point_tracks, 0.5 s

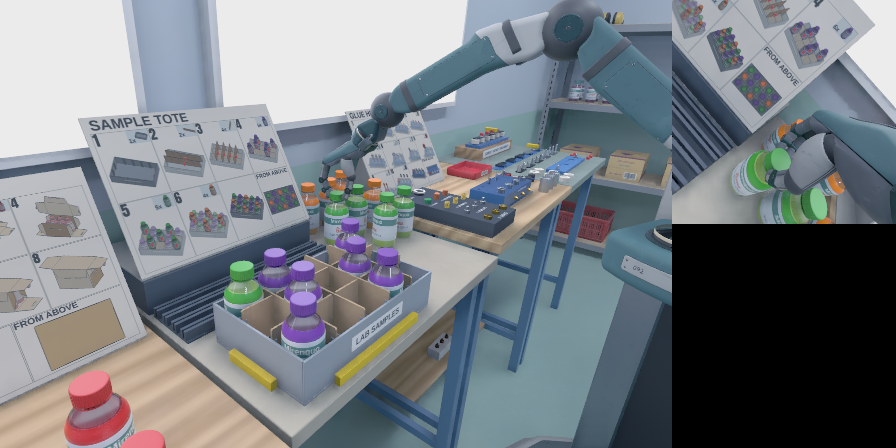R 3 -75 1016, -3 93 37, -86 -21 47, 29, tips 15 24 124, 22 68 125, 4 68 125. Base. Camera 412, 3 -93 -37
0: (337.5, 143.9, 0.972)
1: (344.7, 194.3, 1.005)
2: (327.8, 190.8, 1.028)
3: (0.015, 0.024, 0.124)
4: (0.022, 0.068, 0.125)
5: (0.004, 0.068, 0.125)
base: (0.000, 0.000, 0.000)

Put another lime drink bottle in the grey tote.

0: (338.3, 127.9, 0.958)
1: (342.8, 179.0, 0.995)
2: (331.0, 176.8, 1.010)
3: (0.017, 0.044, 0.119)
4: (0.021, 0.055, 0.122)
5: (0.005, 0.062, 0.123)
